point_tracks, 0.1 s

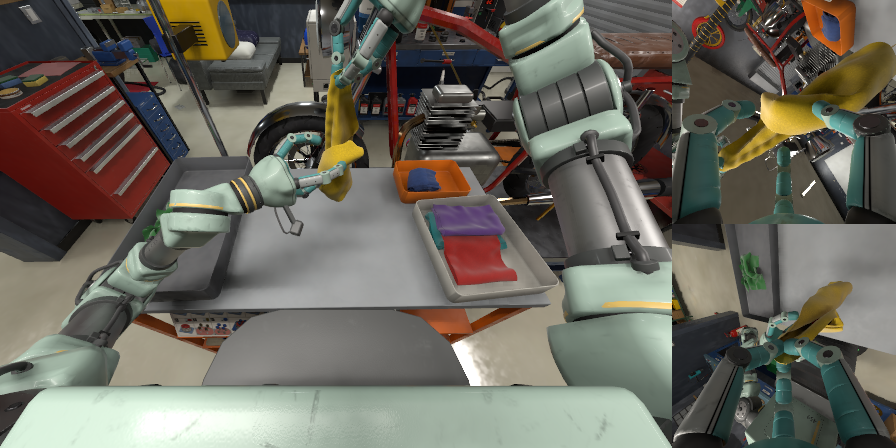R 10 -233 353, -55 52 65, 74 67 8, 1, tips 0 -7 146, 7 3 145, -9 5 146. L -22 -122 447, 77 -45 45, -17 54 83, 73, tips 0 44 147, 39 -22 146, -38 -22 146. Base. Head 0 52. Camera 1486, 0 -61 -79
0: (397.1, -18.9, 0.274)
1: (336.7, 70.0, 0.352)
2: (346.3, 79.5, 0.353)
3: (0.000, -0.007, 0.146)
4: (0.007, 0.003, 0.145)
5: (-0.009, 0.005, 0.146)
10: (269.8, 184.0, 0.393)
11: (321.3, 178.2, 0.486)
12: (327.6, 142.5, 0.409)
13: (0.000, 0.044, 0.147)
14: (0.039, -0.022, 0.146)
15: (-0.038, -0.022, 0.146)
base: (0.000, 0.000, 0.000)
head: (0.000, 0.907)

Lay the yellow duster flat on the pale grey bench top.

0: (397.1, -19.0, 0.274)
1: (336.9, 70.1, 0.352)
2: (346.2, 79.3, 0.353)
3: (0.000, -0.002, 0.144)
4: (0.003, 0.001, 0.142)
5: (-0.003, 0.002, 0.143)
10: (273.7, 182.2, 0.396)
11: (324.1, 176.9, 0.489)
12: (330.8, 141.1, 0.412)
13: (0.000, 0.045, 0.147)
14: (0.039, -0.023, 0.146)
15: (-0.039, -0.023, 0.146)
head: (-0.001, 0.907)
